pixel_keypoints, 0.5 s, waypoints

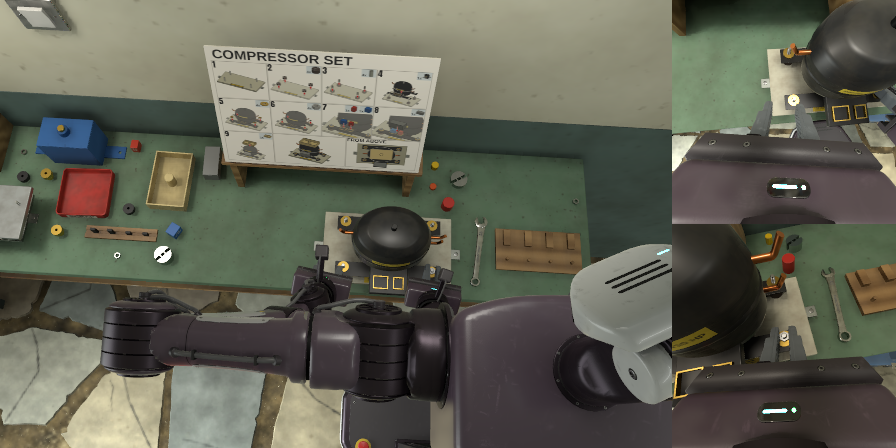R 215 105 1317, 14 -47 87, 98 18 -6, 12. L -15 96 1244, 13 -26 96, 97 21 -8, 32. Base. Camera 1339, 0 -32 -95

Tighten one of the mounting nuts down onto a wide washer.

R595615501585565501605571500 L483598500 B500500500
